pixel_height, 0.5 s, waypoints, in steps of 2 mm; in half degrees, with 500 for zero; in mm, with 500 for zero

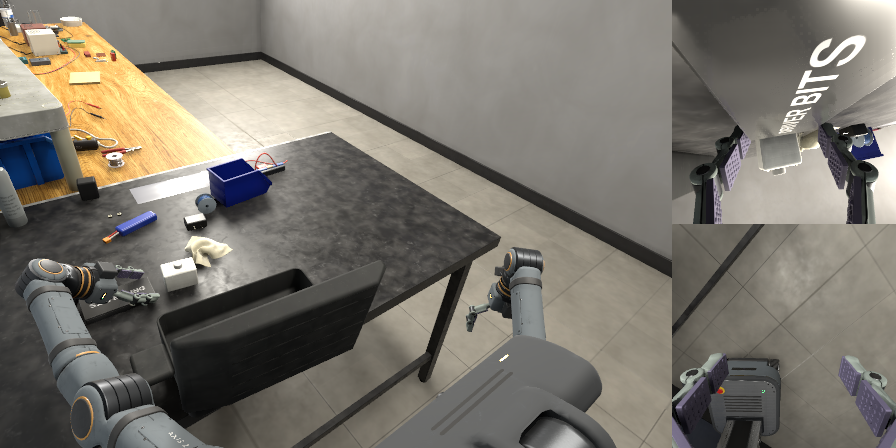R 458 801 686, 0 100 0, 99 0 -12, 106. L -393 737 713, 50 62 61, -67 -17 72, 70. Camera 1542, 5 59 81, 100 -8 0

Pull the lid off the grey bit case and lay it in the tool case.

R491331370 L170278450497543514488
